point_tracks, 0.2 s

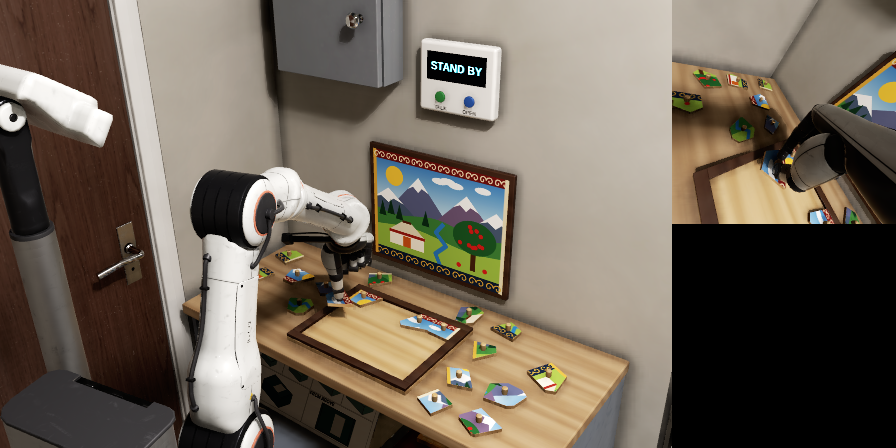R 7 146 1643, 4 87 49, 2 -49 87, 0, tips 21 52 176, 23 81 178, 9 63 92, -15 60 82, -31 59 74. Base. Camera 952, -5 -89 -45
0: (335.5, 242.0, 1.585)
1: (337.8, 290.5, 1.635)
2: (338.0, 285.5, 1.652)
3: (0.021, 0.052, 0.176)
4: (0.023, 0.081, 0.178)
5: (0.009, 0.063, 0.092)
6: (-0.015, 0.060, 0.082)
7: (-0.031, 0.059, 0.074)
base: (0.000, 0.000, 0.000)

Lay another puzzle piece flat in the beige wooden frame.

0: (349.9, 241.5, 1.586)
1: (352.0, 290.0, 1.635)
2: (351.0, 285.0, 1.653)
3: (0.022, 0.059, 0.174)
4: (0.024, 0.075, 0.176)
